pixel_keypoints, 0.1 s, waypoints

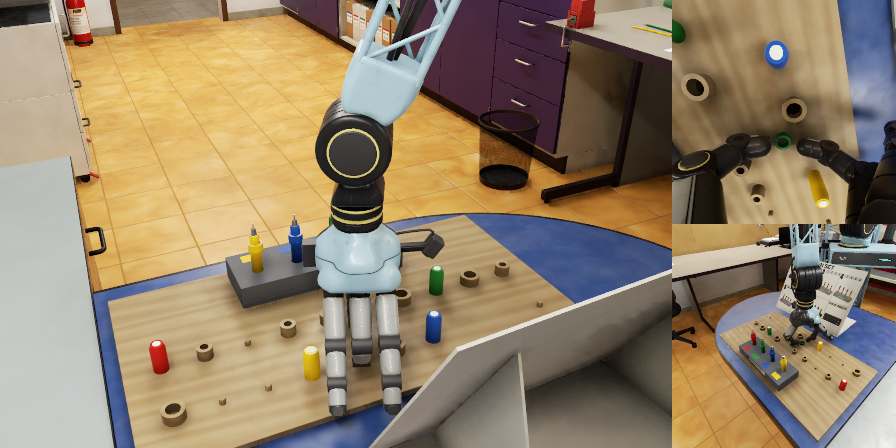R 30 151 847, 3 88 48, 3 48 -88, 30, tips 0 -28 158, 30 124 157, 0 25 160, -30 122 160. Camera 566, -3 -87 -49

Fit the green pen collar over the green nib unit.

R521561503521658505523699500t500500500i500500501m500499500r500504496
